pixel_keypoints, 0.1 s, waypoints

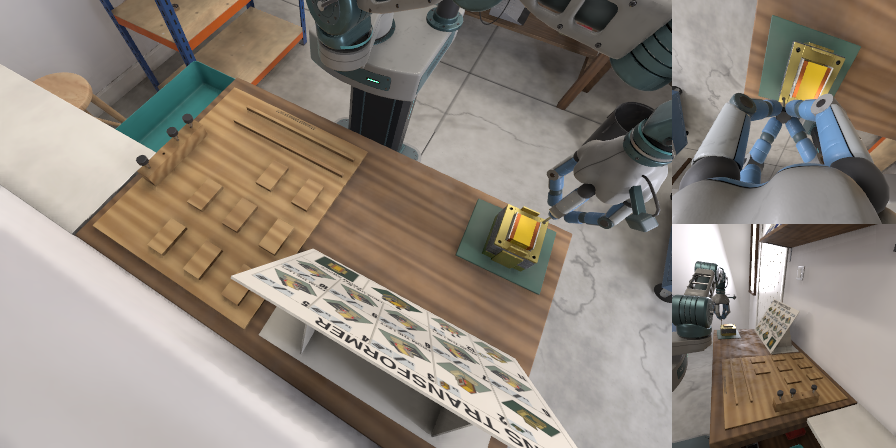R 402 -30 559, -1 42 91, -53 -77 36, 15, tips 0 -17 157, 16 0 157, 0 17 157, -18 0 157. Base. Camera 617, 1 -42 -91

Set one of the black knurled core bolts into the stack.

R781415499730481504722468495t500515492i477499486m499475485r523499487 B500500501
